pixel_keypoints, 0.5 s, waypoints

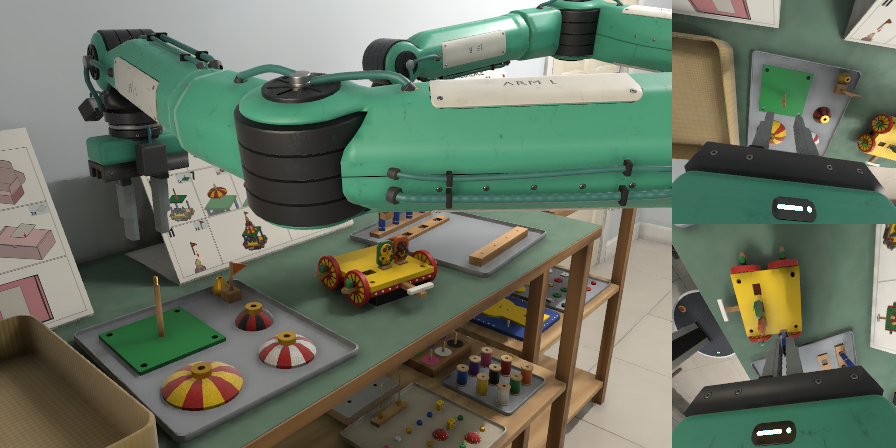R 85 -51 1010, 0 94 33, -64 -25 73, 7. L -245 3 793, 0 94 33, 74 -23 64, 30. Base. Camera 436, 0 -94 -33

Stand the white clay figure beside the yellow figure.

R533379424535497429528492426 L301365500 B500500500
